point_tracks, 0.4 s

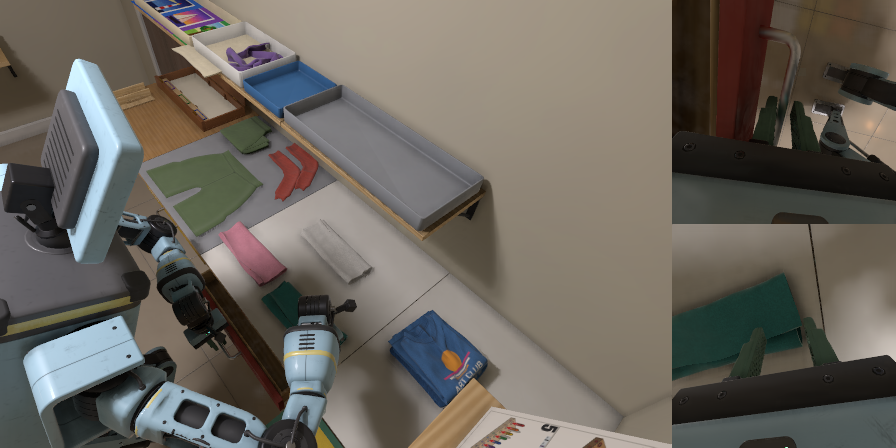R -22 311 1052, 12 55 83, 64 60 -49, 46. L -359 366 1178, 15 67 72, -76 54 -35, 18. Base. Camera 1831, 3 -66 -75
0: (320.2, 322.1, 0.953)
1: (319.6, 327.8, 1.068)
2: (334.6, 345.6, 1.036)
10: (202.3, 323.5, 1.091)
11: (212.6, 346.5, 1.171)
12: (223.3, 338.5, 1.184)
base: (0.000, 0.000, 0.000)

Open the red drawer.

0: (320.1, 322.0, 0.953)
1: (319.5, 327.8, 1.068)
2: (334.5, 345.6, 1.036)
10: (194.6, 328.4, 1.082)
11: (201.0, 353.8, 1.155)
12: (212.1, 346.4, 1.171)
